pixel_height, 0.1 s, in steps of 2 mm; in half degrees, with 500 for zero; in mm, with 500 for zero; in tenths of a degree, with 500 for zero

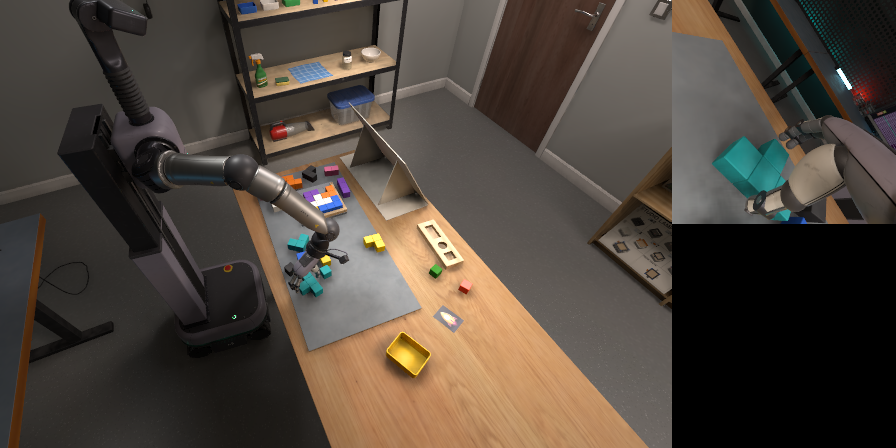R -105 955 576, 0 100 0, -81 0 -59, 68, tips 13 -1 105, 20 80 106, 5 80 106, -8 34 55. Base. Camera 1820, -1 76 65, 100 1 0

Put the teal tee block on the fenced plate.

R306282429500500500501t500500500i500500500m500501500r500500500 B500500500
